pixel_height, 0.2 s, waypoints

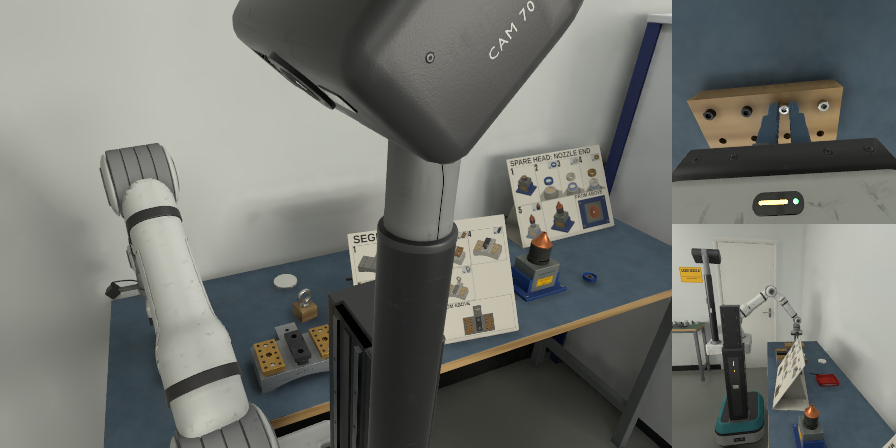R -415 753 847, 0 100 1, -37 -1 93, 12. Base. Camera 806, 0 47 88, 100 0 0

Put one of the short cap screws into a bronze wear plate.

R165331053500500500488
